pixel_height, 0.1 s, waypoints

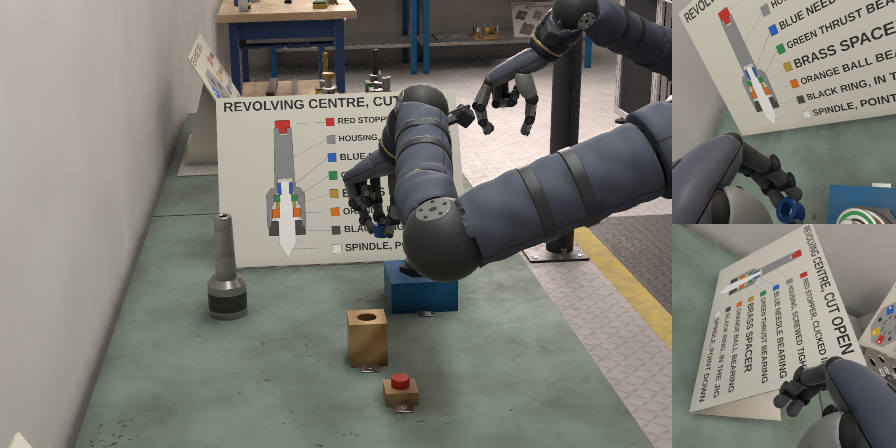R 278 391 1725, 0 100 0, -92 0 38, 47, tips 15 16 124, 24 78 126, 6 78 125, -10 40 66, -21 39 59. L 56 487 1500, 0 100 0, 62 0 -78, 14, tips 14 -30 125, 25 -58 126, 6 -61 125, -10 -40 57, -21 -41 52. Base. Camera 609, -1 31 95, 100 3 0

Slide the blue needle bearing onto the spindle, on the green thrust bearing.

R506126218500499500499t500501500i500500500m500500500r500501499l500500500 L405205151500507500486t502487497i498507497m500504498r500499499l500499499 B500500500
